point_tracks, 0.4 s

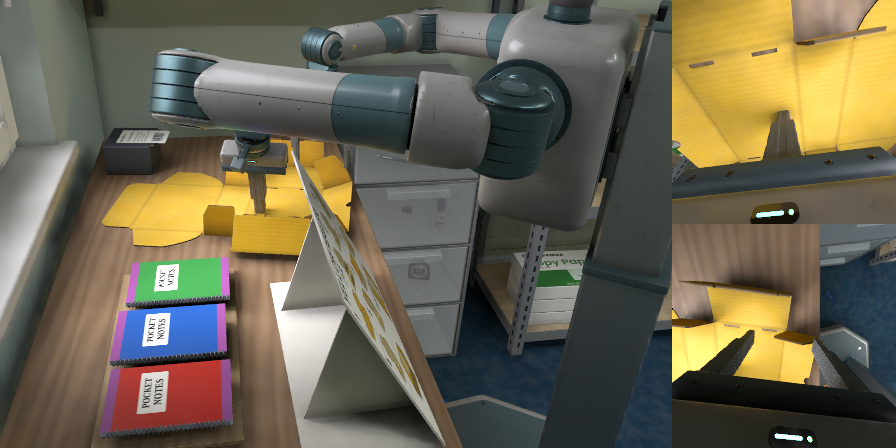R -33 -145 1518, -2 86 50, 100 6 -6, 102. L -165 -39 1448, -1 68 74, -100 -7 5, 0. Base. Camera 1492, 3 -87 -50
0: (320.9, 108.9, 1.457)
1: (293.8, 157.7, 1.521)
2: (347.3, 160.4, 1.514)
10: (254.7, 164.1, 1.360)
11: (254.5, 204.8, 1.449)
12: (263.7, 205.4, 1.448)
base: (0.000, 0.000, 0.000)

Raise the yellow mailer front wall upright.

0: (327.0, 109.4, 1.448)
1: (298.3, 157.6, 1.511)
2: (351.1, 161.9, 1.506)
10: (255.3, 170.4, 1.367)
11: (255.5, 210.7, 1.455)
12: (264.6, 211.3, 1.454)
